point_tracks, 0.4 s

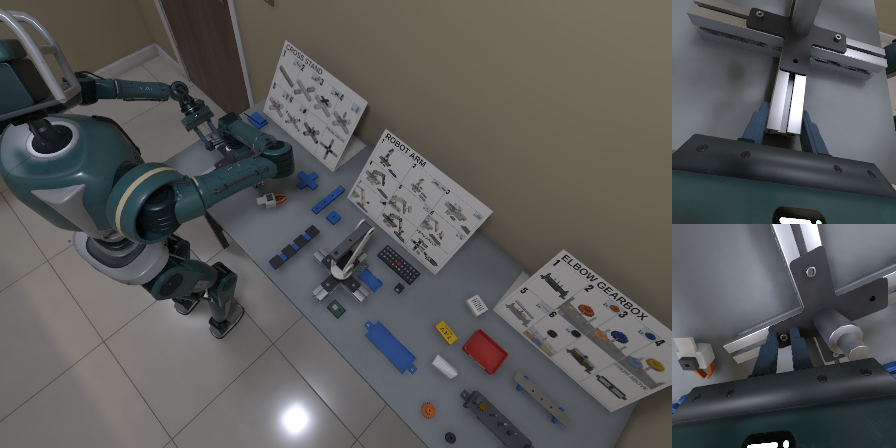R -346 -222 1328, -6 45 89, -55 -76 34, 18. L -481 -327 1415, 49 78 39, -70 61 -36, 40. Base. Camera 1158, 5 -45 -89
0: (234.8, 141.4, 1.222)
1: (243.2, 166.3, 1.322)
2: (238.4, 158.9, 1.335)
10: (192.6, 111.8, 1.368)
11: (205.9, 143.6, 1.404)
12: (218.5, 135.5, 1.425)
base: (0.000, 0.000, 0.000)

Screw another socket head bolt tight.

0: (234.8, 141.6, 1.222)
1: (243.4, 163.6, 1.328)
2: (238.2, 162.1, 1.329)
10: (192.6, 111.9, 1.367)
11: (207.1, 142.8, 1.406)
12: (217.2, 136.3, 1.423)
